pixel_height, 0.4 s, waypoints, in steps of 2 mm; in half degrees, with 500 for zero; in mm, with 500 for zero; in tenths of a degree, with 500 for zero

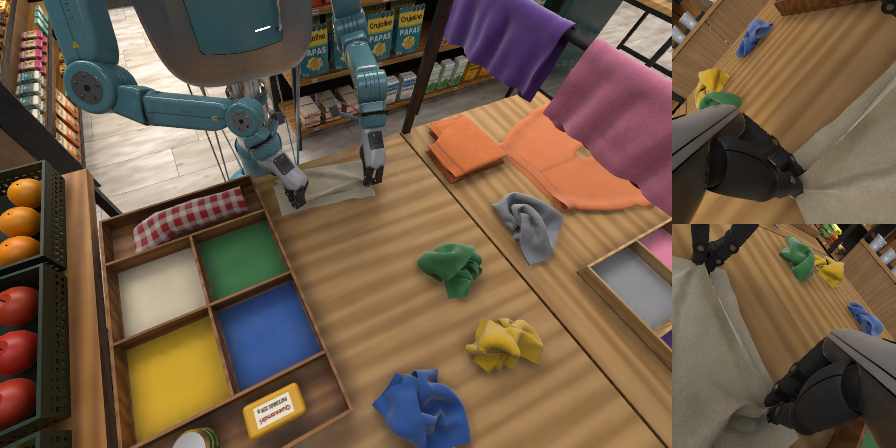R -78 605 454, 0 100 0, 76 0 -65, 0, tips 10 41 124, 21 48 125, 4 54 126. L 108 606 524, 0 100 0, -26 0 97, 0, tips 15 -43 125, 23 -53 126, 4 -47 124. Base. Camera 1379, 3 85 53, 100 -4 0

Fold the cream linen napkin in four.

R293198388500505499543t505476501i500528500m500521499 L367178388500501501542t500524499i499478499m501472500 B500500500
